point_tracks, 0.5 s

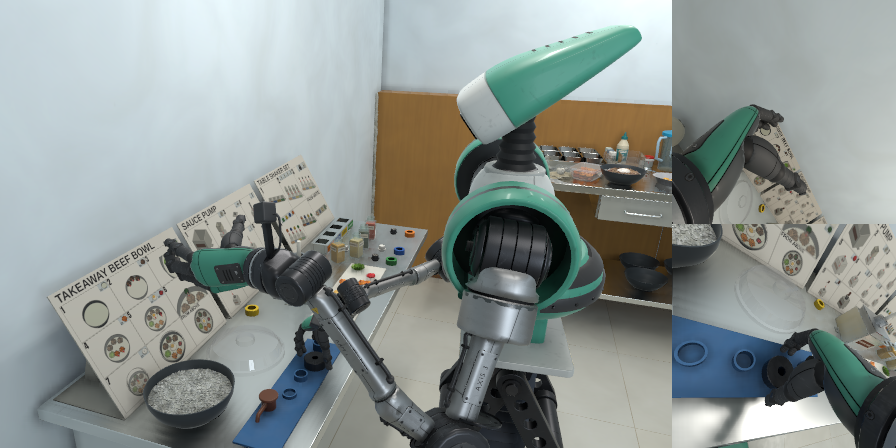R -51 320 1323, -1 94 35, -75 -23 62, 73, tips 15 2 127, 24 89 126, 7 92 125, -10 41 66, -22 39 59. L -207 16 875, -34 -42 84, 91 -36 19, 96, tips 15 12 123, 21 -106 124, 4 -106 125, -13 -107 122, -28 -104 102. Base. Camera 797, 1 -94 -35
0: (313.6, 311.8, 1.281)
1: (328.3, 363.2, 1.294)
2: (300.1, 348.4, 1.352)
3: (0.015, 0.002, 0.127)
4: (0.024, 0.089, 0.126)
5: (0.007, 0.092, 0.125)
6: (-0.010, 0.041, 0.066)
7: (-0.022, 0.039, 0.059)
10: (216.8, 270.1, 0.774)
11: (239.4, 219.7, 0.886)
12: (169.8, 246.2, 0.864)
13: (0.015, 0.012, 0.123)
14: (0.021, -0.106, 0.124)
15: (0.004, -0.106, 0.125)
16: (-0.013, -0.107, 0.122)
17: (-0.028, -0.104, 0.102)
base: (0.000, 0.000, 0.000)

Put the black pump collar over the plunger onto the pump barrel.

0: (313.8, 314.7, 1.285)
1: (327.7, 365.8, 1.299)
2: (300.7, 351.3, 1.354)
3: (0.015, 0.002, 0.125)
4: (0.024, 0.087, 0.126)
5: (0.007, 0.088, 0.125)
6: (-0.010, 0.040, 0.065)
7: (-0.021, 0.039, 0.060)
10: (216.9, 270.0, 0.774)
11: (239.5, 219.6, 0.886)
12: (169.9, 246.2, 0.864)
